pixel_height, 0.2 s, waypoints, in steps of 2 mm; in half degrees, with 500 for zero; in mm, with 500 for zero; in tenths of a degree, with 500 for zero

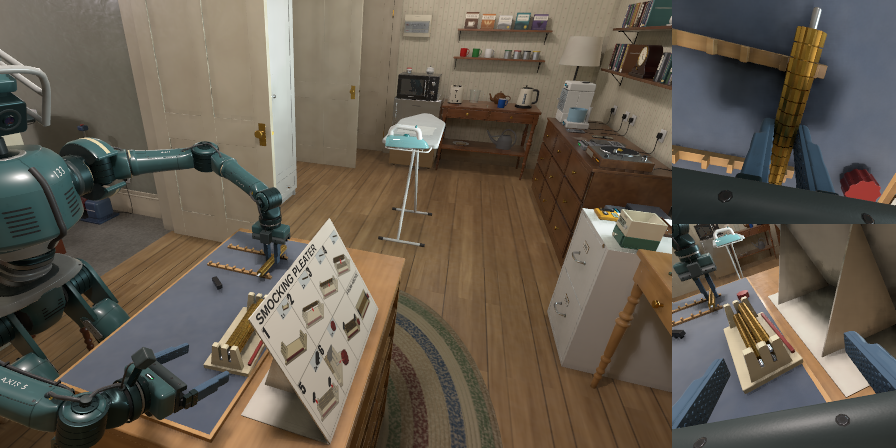R -246 576 533, 55 28 79, 82 0 -57, 110. L -190 659 1050, 0 100 0, 95 0 -32, 20. Base. Camera 1534, 1 45 89, 100 -2 0

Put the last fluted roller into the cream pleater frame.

R201363480500501499500 L270253453501499499480 B500501500
